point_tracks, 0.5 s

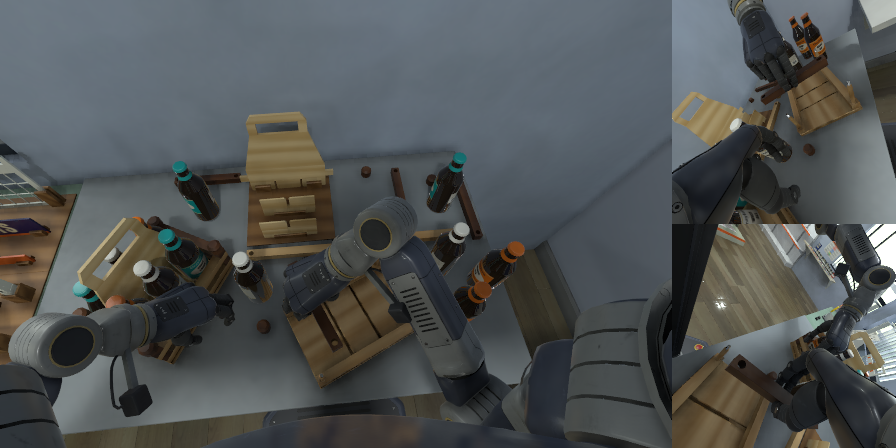R -42 141 584, -7 38 92, -88 41 -24, 15, tips 15 29 124, 24 59 126, 6 60 125, -10 42 56, -22 42 51. L -223 186 586, 0 50 86, -75 57 -33, 41, tips 15 -19 124, 24 -75 125, 6 -74 125, -10 -40 66, -21 -39 59. Base. Head -6 60. Camera 734, 0 -50 -87
0: (311.4, 288.9, 0.474)
1: (320.1, 297.8, 0.588)
2: (302.3, 307.0, 0.580)
3: (0.015, 0.029, 0.124)
4: (0.024, 0.059, 0.126)
5: (0.006, 0.060, 0.125)
6: (-0.010, 0.042, 0.056)
7: (-0.022, 0.042, 0.051)
10: (183.0, 308.1, 0.483)
11: (194.6, 338.7, 0.576)
12: (224.6, 315.6, 0.597)
13: (0.015, -0.019, 0.124)
14: (0.024, -0.075, 0.125)
15: (0.006, -0.074, 0.125)
16: (-0.010, -0.040, 0.066)
17: (-0.021, -0.039, 0.059)
base: (0.000, 0.000, 0.000)
head: (-0.100, 1.050)

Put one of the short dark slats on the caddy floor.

0: (298.4, 322.5, 0.472)
1: (305.4, 326.9, 0.585)
2: (295.1, 332.6, 0.580)
3: (0.017, 0.045, 0.120)
4: (0.023, 0.051, 0.123)
5: (0.006, 0.054, 0.123)
6: (-0.011, 0.042, 0.056)
7: (-0.021, 0.042, 0.051)
10: (183.1, 308.1, 0.483)
11: (194.7, 338.8, 0.576)
12: (224.7, 315.7, 0.597)
head: (-0.102, 1.049)
